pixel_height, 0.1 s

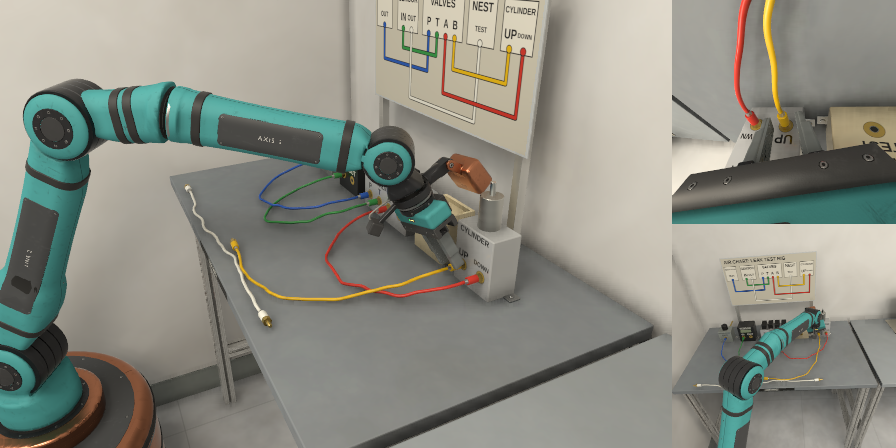R 187 502 840, 49 87 -5, -40 27 88, 32. Camera 558, -2 45 89, 100 4 0

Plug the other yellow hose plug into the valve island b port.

R428243081502491501500
